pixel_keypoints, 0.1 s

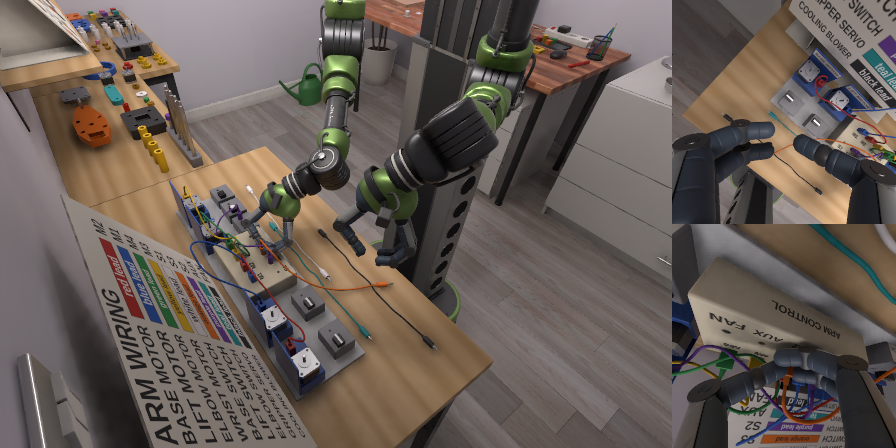R -165 58 859, -39 92 10, 91 40 -10, 0, tips 0 -5 127, 12 0 127, -12 14 132. L 54 55 627, -18 85 49, -95 -28 14, 17, tips 0 18 130, 12 -17 130, -12 -16 130. Base. Camera 1502, 2 -72 -70

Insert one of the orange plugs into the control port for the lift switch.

R445463501421535500429540500t500497500i500502500m500503500 L551451500520544500544556499t500500500i500500500m500500499
